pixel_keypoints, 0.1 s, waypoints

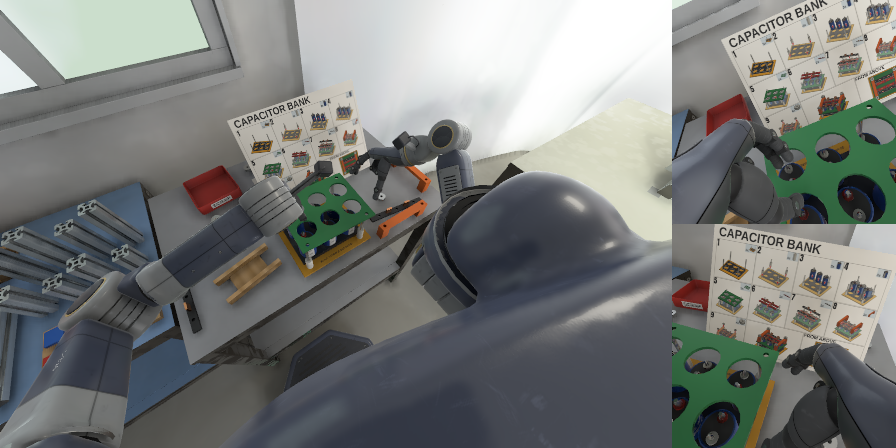R 82 -118 633, -42 68 60, -48 -73 49, 96, tips 15 -9 124, 24 103 125, 6 102 125, -10 40 66, -21 39 59. L -96 -35 558, 24 38 90, 58 69 -44, 36, tips 15 -22 124, 24 -73 126, 7 -73 125, -10 -40 66, -21 -39 60. Base. Head -33 57. Camera 627, 0 -54 -84

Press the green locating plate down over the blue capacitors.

R548384508536458510516422503t500501500i500500500m500500500r500500500l500500500 L418466504456505500444480506t500501500i500500500m500500500r500500500l500500499 B500500500 E503500
